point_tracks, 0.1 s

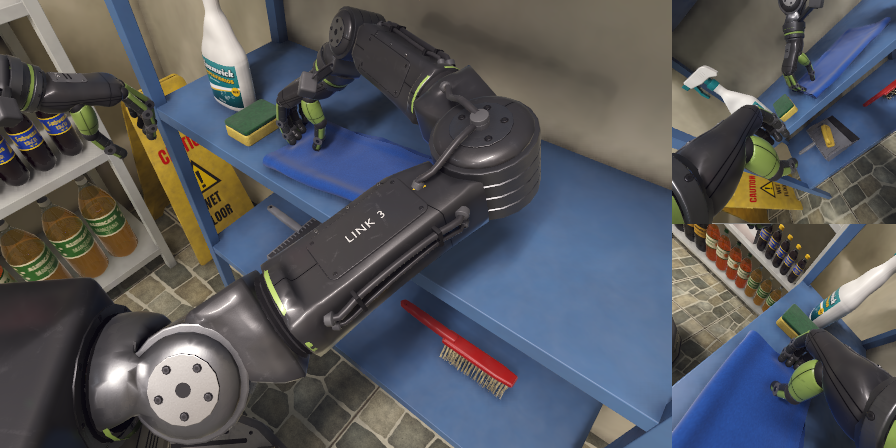R -55 -147 767, 6 69 73, -85 -34 39, 32, tips 15 23 125, 21 70 126, 4 70 125, -13 70 122, -28 73 109. L -308 -127 665, 21 55 81, -74 63 -24, 35, tips 15 -22 125, 21 -71 125, 4 -72 125, -13 -72 122, -27 -74 109. Camera 938, -5 -67 -74
0: (295.0, 75.5, 0.680)
1: (316.0, 143.1, 0.757)
2: (291.7, 135.2, 0.777)
3: (0.015, 0.023, 0.125)
4: (0.021, 0.070, 0.126)
5: (0.004, 0.070, 0.125)
6: (-0.013, 0.070, 0.122)
7: (-0.028, 0.073, 0.109)
10: (78.7, 74.8, 0.568)
11: (117.4, 150.3, 0.658)
12: (148.0, 128.9, 0.671)
13: (0.015, -0.022, 0.125)
14: (0.021, -0.071, 0.125)
15: (0.004, -0.072, 0.125)
16: (-0.013, -0.072, 0.122)
17: (-0.027, -0.074, 0.109)

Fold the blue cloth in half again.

0: (295.4, 77.8, 0.683)
1: (314.7, 144.4, 0.761)
2: (294.2, 138.0, 0.778)
3: (0.015, 0.028, 0.125)
4: (0.021, 0.065, 0.126)
5: (0.004, 0.065, 0.125)
6: (-0.013, 0.065, 0.122)
7: (-0.028, 0.068, 0.109)
10: (79.0, 74.7, 0.568)
11: (117.5, 150.3, 0.659)
12: (148.4, 128.8, 0.672)
13: (0.015, -0.021, 0.124)
16: (-0.012, -0.072, 0.121)
